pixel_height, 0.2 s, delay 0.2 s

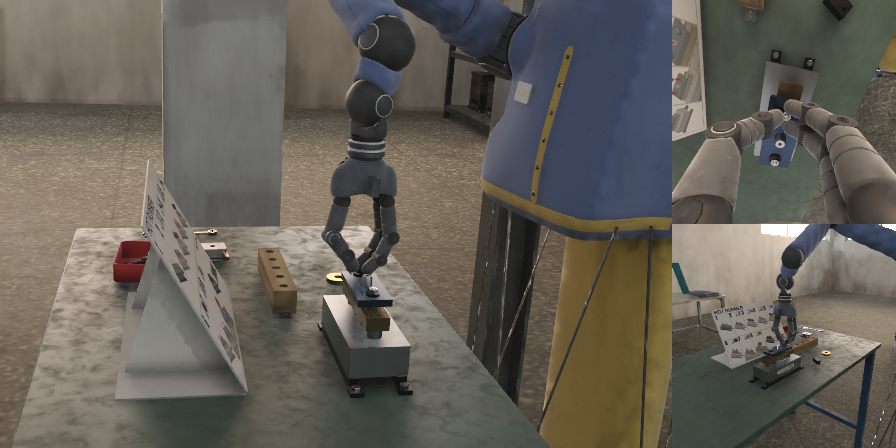R 62 448 1295, 0 100 -1, 94 0 35, 0, tips 0 -12 175, 15 9 178, -15 10 178. Base. Camera 604, 2 29 96, 100 -5 0

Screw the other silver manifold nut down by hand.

R358260154500594499501t500503499i500497499m500496498 B500500500
